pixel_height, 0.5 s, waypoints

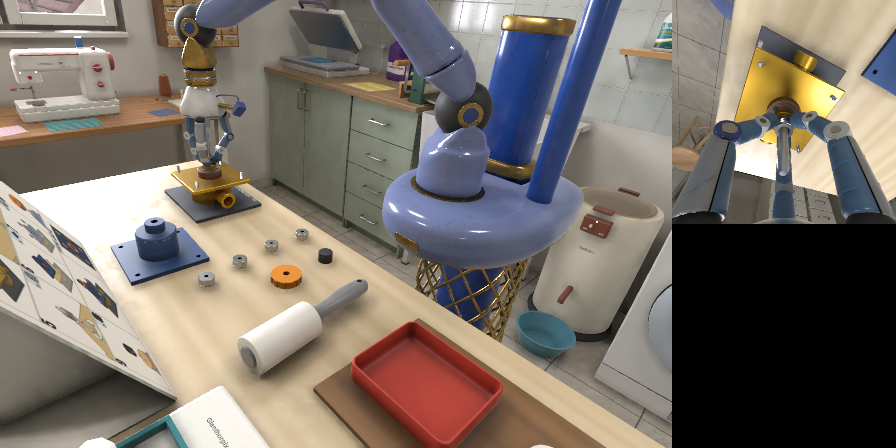R -255 307 831, 0 100 0, -83 0 -56, 17, tips 0 -17 147, 15 8 147, -14 8 148. Base. Camera 410, 3 48 88, 100 -6 0

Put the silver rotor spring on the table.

R207156103500500500483t500509496i488494493m512493493 B500500500
